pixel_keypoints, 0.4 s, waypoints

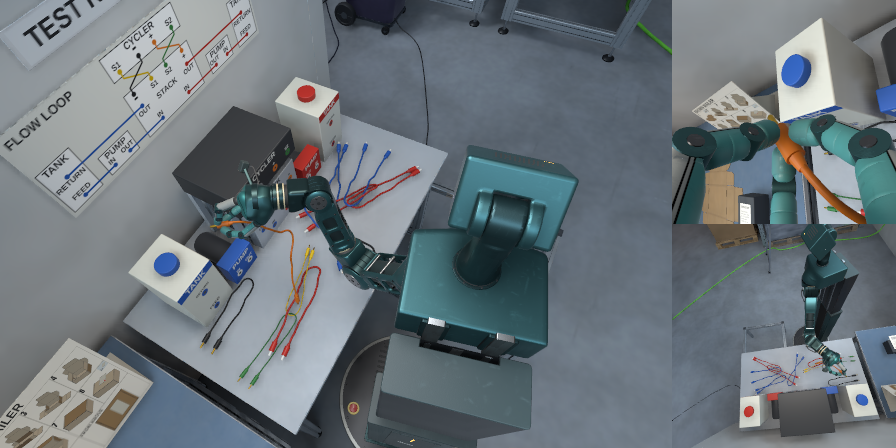R -269 -2 973, -80 39 45, 59 35 73, 10, tips 0 -12 150, 11 7 150, -12 7 151. Base. Camera 2055, -6 -50 -86

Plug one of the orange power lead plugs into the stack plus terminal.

R412455496372483501385492504t500502499i471494482m530492479 B500500500
